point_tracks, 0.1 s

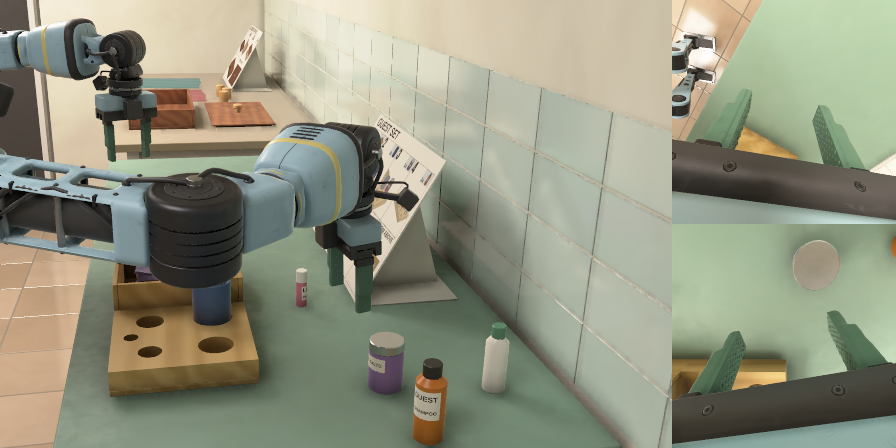R 19 94 1105, 1 93 38, 40 34 -85, 81. L -422 -144 1574, -3 94 33, 81 -17 56, 61. Base. Camera 1391, 2 -95 -33
0: (347.9, 210.7, 1.059)
1: (334.1, 274.8, 1.147)
2: (363.6, 304.1, 1.062)
10: (124.6, 93.3, 1.535)
11: (146.7, 149.9, 1.597)
12: (108.5, 154.4, 1.551)
base: (0.000, 0.000, 0.000)

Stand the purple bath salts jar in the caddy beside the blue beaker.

0: (377.5, 227.0, 1.052)
1: (363.9, 291.7, 1.139)
2: (386.7, 322.5, 1.048)
10: (124.7, 93.3, 1.535)
11: (146.8, 149.9, 1.597)
12: (108.6, 154.5, 1.552)
